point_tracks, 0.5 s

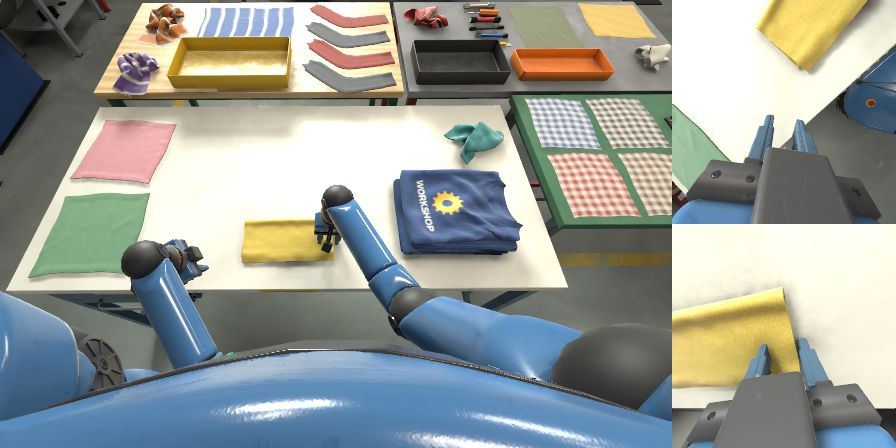R -24 46 936, -12 47 88, 99 6 11, 42. L -357 101 791, 0 15 99, 50 86 -13, 29. Base. Head 0 62. Camera 1666, 0 -47 -88
0: (331.7, 219.3, 0.831)
1: (317.3, 237.4, 0.933)
2: (337.3, 238.4, 0.939)
10: (173.4, 260.7, 0.672)
11: (201.7, 270.2, 0.788)
12: (193.2, 253.7, 0.794)
base: (0.000, 0.000, 0.000)
head: (0.000, 1.078)

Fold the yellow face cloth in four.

0: (331.8, 219.8, 0.833)
1: (317.4, 237.9, 0.935)
2: (337.3, 238.9, 0.941)
